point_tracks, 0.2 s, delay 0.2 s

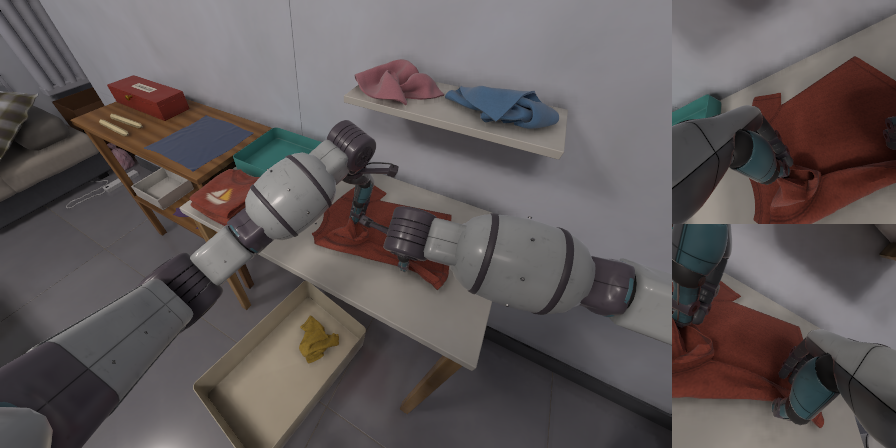R 197 92 740, 0 67 74, 67 -55 50, 36, tips 21 30 153, 30 86 154, 6 86 154. L 62 -22 804, -10 87 48, -28 44 -85, 0, tips 18 -51 153, 30 -60 153, 6 -66 154. Base. Head 12 48. Camera 1382, 0 -67 -74
0: (419.6, 227.9, 0.651)
1: (403.9, 264.7, 0.726)
2: (415.2, 251.6, 0.754)
3: (0.021, 0.030, 0.153)
4: (0.030, 0.086, 0.154)
5: (0.006, 0.086, 0.154)
10: (362.9, 175.6, 0.746)
11: (356.0, 216.9, 0.795)
12: (357.5, 214.0, 0.812)
13: (0.018, -0.051, 0.153)
14: (0.030, -0.060, 0.153)
15: (0.006, -0.066, 0.154)
base: (0.000, 0.000, 0.000)
head: (0.209, 0.837)

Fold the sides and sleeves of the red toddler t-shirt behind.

0: (420.3, 227.3, 0.653)
1: (406.0, 262.4, 0.731)
2: (414.5, 252.5, 0.752)
3: (0.022, 0.037, 0.153)
4: (0.030, 0.080, 0.154)
5: (0.006, 0.079, 0.154)
13: (0.023, -0.069, 0.147)
14: (0.029, -0.054, 0.151)
15: (0.006, -0.061, 0.152)
head: (0.209, 0.838)
